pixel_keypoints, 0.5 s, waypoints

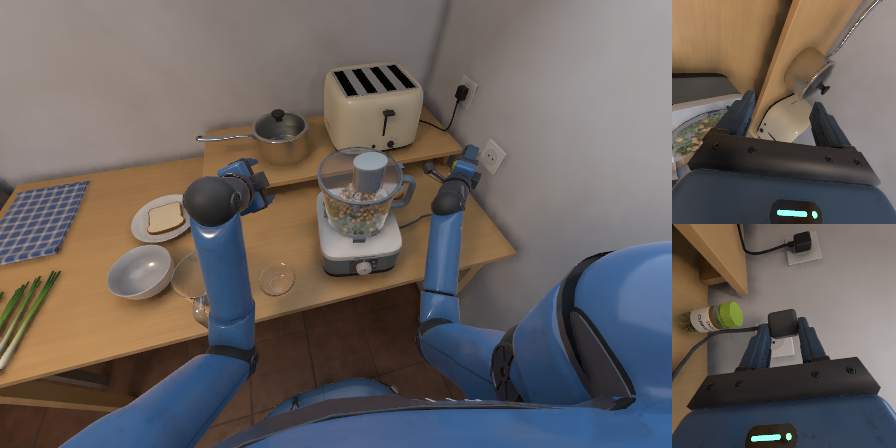R 393 -198 779, 51 -68 53, 0 -61 -79, 39. L -178 -98 613, 4 -29 96, -38 -89 -25, 78. Base. Camera 681, 0 -61 -79

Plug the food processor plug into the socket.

R620438509628412504633392515 L404454516414412513433469512 B500500500
